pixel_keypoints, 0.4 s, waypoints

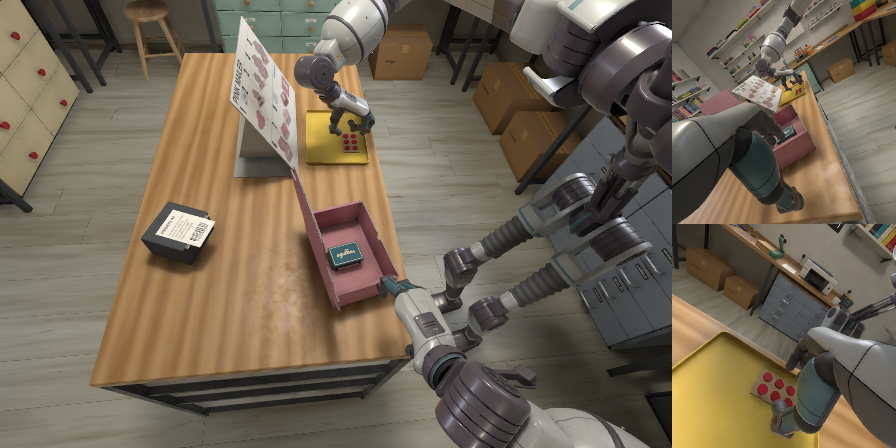R 48 -292 1061, -4 56 83, 100 -4 7, 36, tips 23 19 141, 23 97 143, 9 54 93. L 128 186 640, -14 33 93, 30 91 -28, 95, tips 21 0 153, 30 -116 155, 6 -116 154. Base. Camera 1574, 6 -56 -83

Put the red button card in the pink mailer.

R516330525503376522523376523t500500500i499500500m500500500 L588634500574684501554600499t500500500m500500500
